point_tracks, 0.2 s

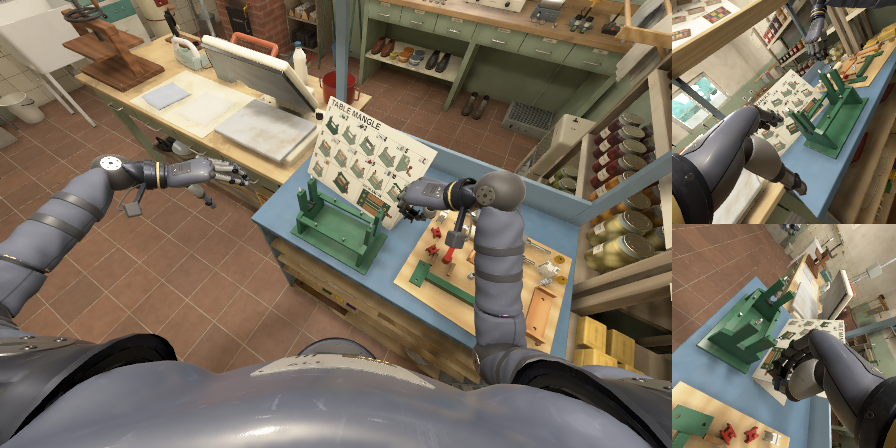R 193 -26 608, 9 34 94, -83 -50 26, 18, tips 15 30 124, 21 64 126, 4 63 126, -11 66 121, -28 74 111. L -282 -81 630, 41 34 85, -84 51 20, 96, tips 15 12 123, 21 -106 124, 4 -106 125, -13 -107 122, -28 -104 102. Base. Camera 746, 0 -52 -85
0: (423.7, 190.5, 0.496)
1: (418.3, 216.5, 0.603)
2: (404.6, 209.1, 0.613)
3: (0.015, 0.030, 0.124)
4: (0.021, 0.064, 0.126)
5: (0.004, 0.063, 0.126)
6: (-0.011, 0.066, 0.121)
7: (-0.028, 0.074, 0.111)
10: (184.6, 167.8, 0.528)
11: (211.4, 203.8, 0.642)
12: (244.4, 180.1, 0.618)
13: (0.015, 0.012, 0.123)
14: (0.021, -0.106, 0.124)
15: (0.004, -0.106, 0.125)
16: (-0.013, -0.107, 0.122)
17: (-0.028, -0.104, 0.102)
base: (0.000, 0.000, 0.000)

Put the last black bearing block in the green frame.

0: (398.5, 188.0, 0.497)
1: (394.8, 212.8, 0.606)
2: (386.4, 208.5, 0.612)
3: (0.016, 0.043, 0.120)
4: (0.020, 0.056, 0.123)
5: (0.004, 0.058, 0.123)
10: (184.6, 167.8, 0.528)
11: (211.4, 203.8, 0.642)
12: (244.5, 180.1, 0.618)
